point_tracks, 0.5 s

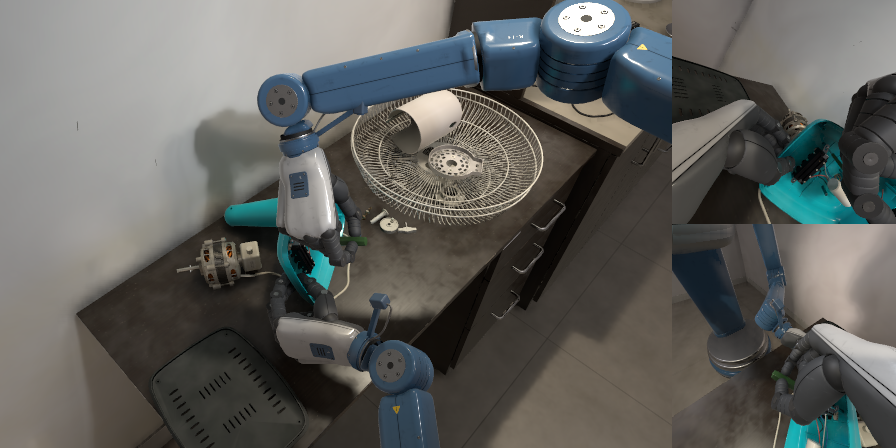R 32 35 929, 47 52 71, -19 85 -49, 0, tips 26 51 155, 26 80 157, 9 64 89, -14 61 79, -32 59 72. L -75 112 991, -22 -53 82, 96 -28 7, 1, tips 23 -56 175, 34 -80 177, 9 -76 178, -14 -61 79, -31 -59 73. Camera 1636, 2 -66 -75
0: (319.8, 205.9, 0.843)
1: (354.4, 237.9, 0.934)
2: (352.4, 247.8, 0.924)
3: (0.026, 0.051, 0.155)
4: (0.026, 0.080, 0.157)
5: (0.009, 0.064, 0.089)
6: (-0.014, 0.061, 0.079)
7: (-0.032, 0.059, 0.072)
10: (306.0, 326.8, 0.893)
11: (300.4, 280.8, 0.992)
12: (289.5, 284.0, 0.990)
13: (0.023, -0.056, 0.175)
14: (0.034, -0.080, 0.177)
15: (0.009, -0.076, 0.178)
16: (-0.014, -0.061, 0.079)
17: (-0.031, -0.059, 0.073)

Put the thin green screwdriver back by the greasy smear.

0: (319.5, 206.9, 0.843)
1: (354.2, 238.8, 0.933)
2: (352.2, 248.7, 0.923)
3: (0.029, 0.070, 0.144)
4: (0.029, 0.063, 0.146)
5: (0.009, 0.064, 0.090)
6: (-0.015, 0.061, 0.080)
7: (-0.031, 0.059, 0.073)
10: (305.9, 326.9, 0.893)
11: (300.2, 281.0, 0.992)
12: (290.0, 283.9, 0.991)
13: (0.020, -0.073, 0.169)
14: (0.031, -0.065, 0.171)
15: (0.009, -0.071, 0.175)
17: (-0.032, -0.059, 0.073)
